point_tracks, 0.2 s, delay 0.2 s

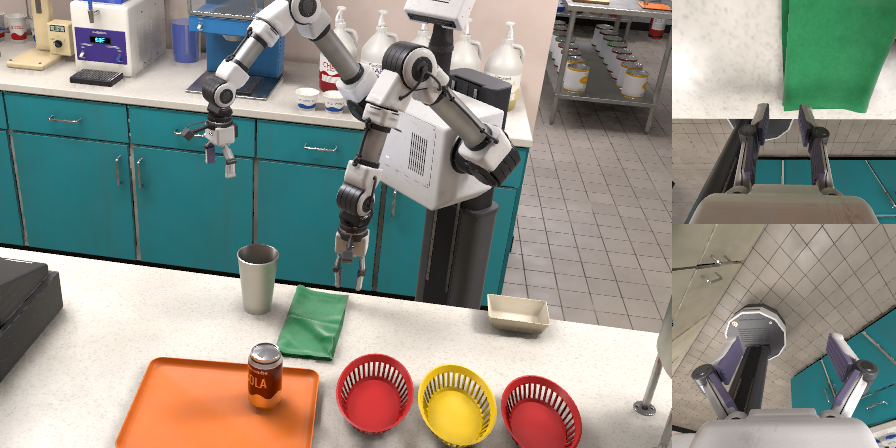R -312 -145 2053, -6 88 47, -59 -41 69, 96. L 30 135 1802, -6 88 47, -98 -14 13, 36. Camera 1904, 6 -88 -47
0: (218.6, 127.2, 1.996)
1: (230.0, 176.9, 2.012)
2: (209.0, 161.4, 2.093)
10: (351.4, 236.0, 1.746)
11: (336.1, 278.5, 1.806)
12: (359.4, 282.0, 1.799)

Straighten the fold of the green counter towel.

0: (218.6, 127.2, 1.996)
1: (230.0, 177.0, 2.012)
2: (208.9, 161.5, 2.093)
10: (349.9, 239.7, 1.751)
11: (336.3, 282.3, 1.810)
12: (356.2, 285.3, 1.804)
